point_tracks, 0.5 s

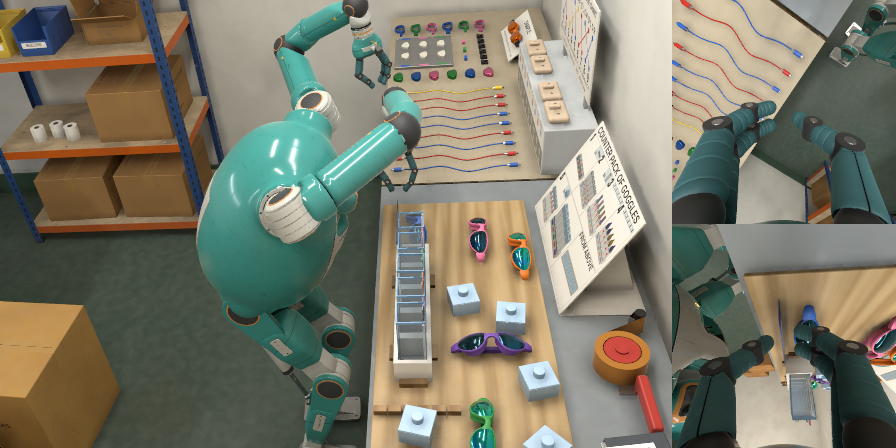R 172 -104 1976, 5 99 10, 99 -4 -13, 22, tips 0 -20 145, 12 19 146, -12 19 147. L 118 -418 2105, 28 77 57, -88 45 -18, 16, tips 0 17 145, 12 -16 146, -12 -16 147. Base. Camera 1220, -11 -79 -60
0: (395.9, 141.1, 1.964)
1: (390.0, 185.4, 1.979)
2: (405.4, 184.7, 1.973)
3: (0.000, -0.020, 0.145)
4: (0.012, 0.019, 0.146)
5: (-0.012, 0.019, 0.147)
10: (365.0, 42.6, 2.036)
11: (370.1, 82.7, 2.101)
12: (380.9, 77.5, 2.108)
13: (0.000, 0.017, 0.145)
14: (0.012, -0.016, 0.146)
15: (-0.012, -0.016, 0.147)
base: (0.000, 0.000, 0.000)

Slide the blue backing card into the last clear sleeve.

0: (394.2, 141.1, 1.979)
1: (388.3, 185.1, 1.992)
2: (403.4, 184.4, 1.987)
3: (0.000, -0.019, 0.145)
5: (-0.012, 0.020, 0.147)
10: (365.0, 42.5, 2.035)
11: (370.2, 82.6, 2.100)
12: (380.8, 77.5, 2.107)
15: (-0.012, -0.016, 0.146)
